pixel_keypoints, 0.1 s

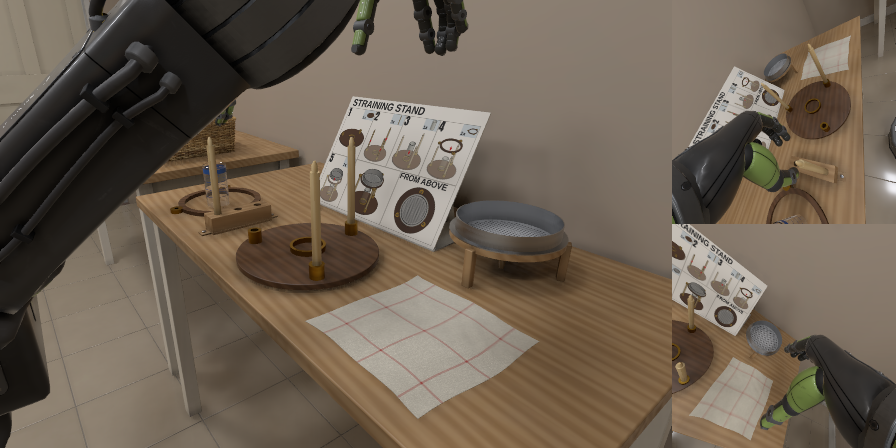R 74 -212 521, 1 93 37, 82 -22 53, 96, tips 15 -12 123, 21 106 124, 4 106 125, -13 107 122, -28 104 102. L -267 -220 922, 2 93 37, -97 -8 24, 42, tips 15 -18 124, 24 -76 125, 6 -75 125, -10 -40 66, -21 -39 60. Base. Camera 395, -1 -93 -38

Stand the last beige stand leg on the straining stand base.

R567098500 L365280523361368521384370523t500500500i500501501l500500500
